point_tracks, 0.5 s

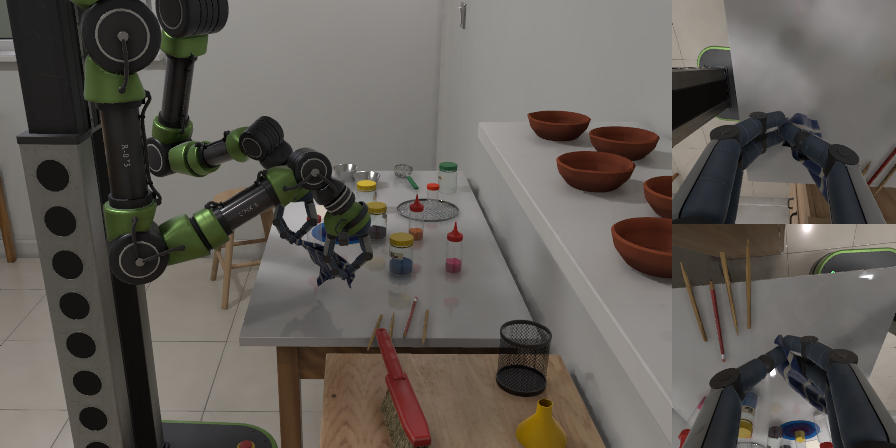R 23 93 1417, 1 88 47, -100 0 2, 0, tips 0 -4 142, 12 7 144, -12 7 145. L -91 27 1584, -1 93 37, 100 4 -8, 0, tips 0 4 141, 12 -7 145, -12 -6 145. Base. Camera 728, -1 -93 -37
0: (346.3, 216.6, 1.360)
1: (351.5, 269.3, 1.417)
2: (341.6, 269.3, 1.417)
3: (0.000, -0.004, 0.142)
4: (0.012, 0.007, 0.144)
5: (-0.012, 0.007, 0.145)
10: (293.9, 184.3, 1.540)
11: (298.9, 235.1, 1.583)
12: (290.0, 234.7, 1.585)
13: (0.000, 0.004, 0.141)
14: (0.012, -0.007, 0.145)
15: (-0.012, -0.006, 0.145)
base: (0.000, 0.000, 0.000)

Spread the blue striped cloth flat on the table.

0: (349.6, 194.2, 1.331)
1: (354.5, 248.4, 1.389)
2: (344.4, 248.0, 1.391)
3: (0.000, 0.010, 0.134)
4: (0.012, -0.006, 0.138)
5: (-0.012, -0.006, 0.139)
10: (306.8, 161.8, 1.528)
11: (308.8, 213.4, 1.573)
12: (299.9, 212.9, 1.572)
13: (0.000, -0.009, 0.135)
14: (0.012, 0.006, 0.139)
15: (-0.012, 0.006, 0.138)
